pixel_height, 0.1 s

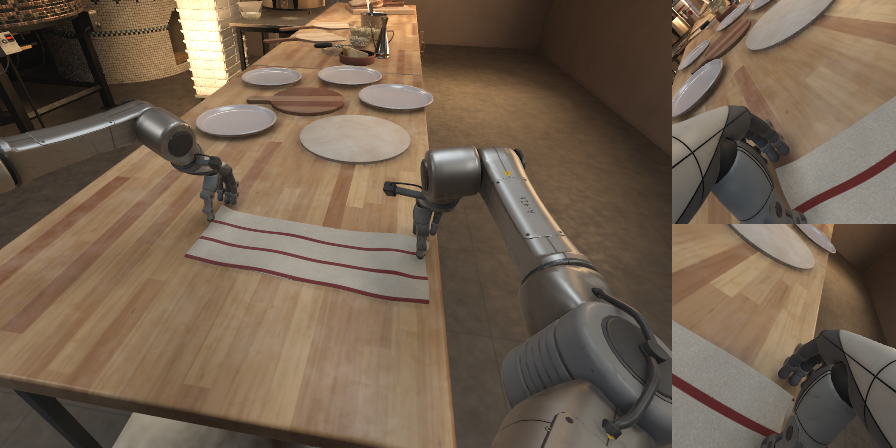R 184 484 571, -2 100 -8, 25 9 97, 67, tips 12 9 134, 25 92 135, 7 93 135, -11 93 131. L -260 486 684, -2 100 -9, -24 -9 -97, 67, tips 12 -9 134, 25 -92 135, 7 -93 135, -11 -93 132. Camera 512, 1 61 79, 100 -2 0

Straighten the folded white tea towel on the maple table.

R419238030500500500501t500500500i500501500m500500500r500500500 L221205028t500500500i500500500m500500500r500499500
